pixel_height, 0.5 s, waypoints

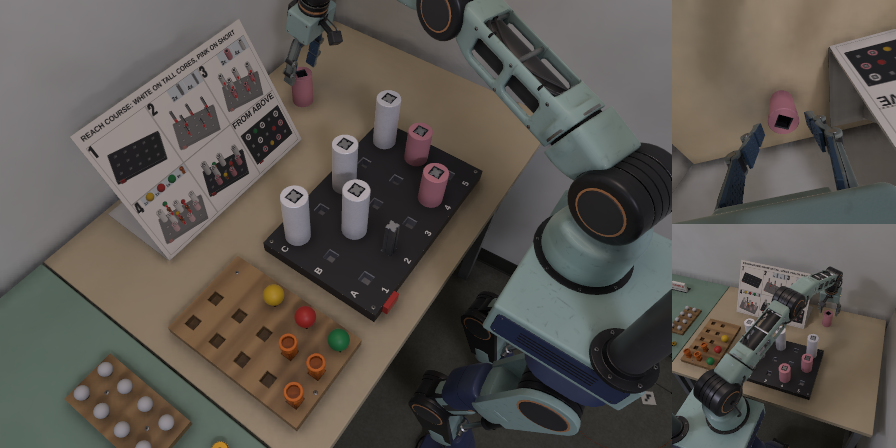R -80 826 1018, -19 97 14, -58 0 -81, 72. Camera 929, 0 82 57, 100 0 0

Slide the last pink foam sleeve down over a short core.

R301080063500500500500
